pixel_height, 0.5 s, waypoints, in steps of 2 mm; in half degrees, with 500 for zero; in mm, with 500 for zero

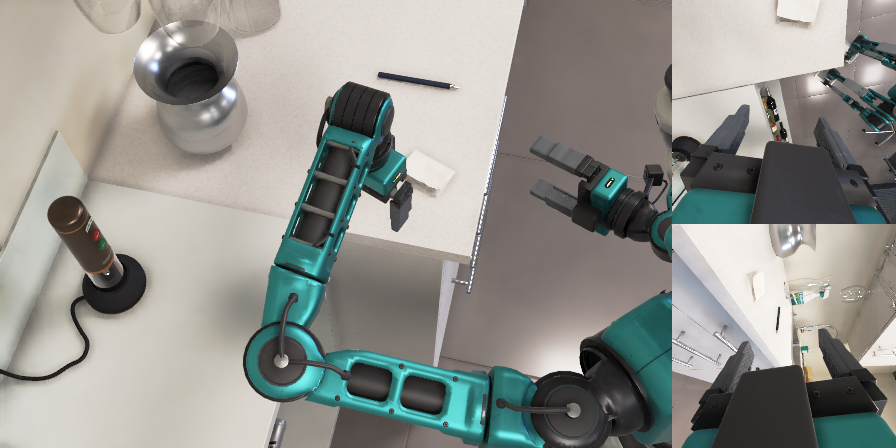R 226 1181 694, -76 15 63, -11 -99 10, 94. L -26 1096 604, 0 100 0, 81 0 -58, 94. Camera 2168, -6 89 46, 100 6 0

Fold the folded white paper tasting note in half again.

done
